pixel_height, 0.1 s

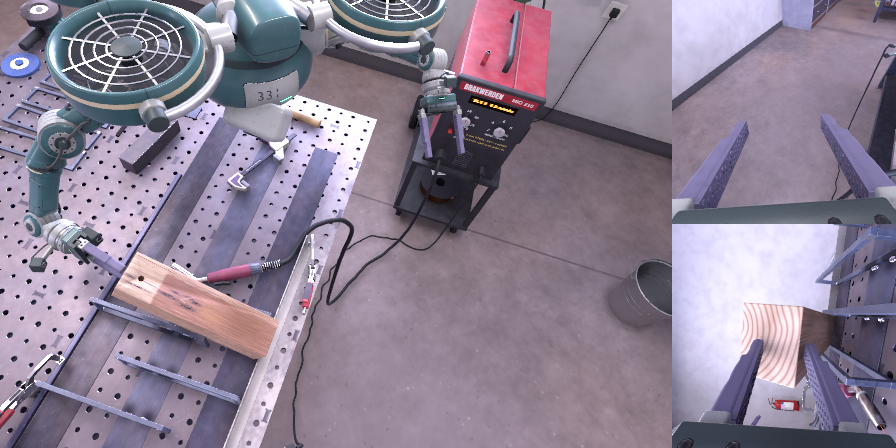R -359 906 382, 87 0 -50, 0 100 0, 45. L 366 826 715, 20 51 -84, -97 -4 -26, 80. Camera 1071, 9 86 50, 99 -11 0

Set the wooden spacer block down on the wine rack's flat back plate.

R122272167500500500499 L444150246500500500500
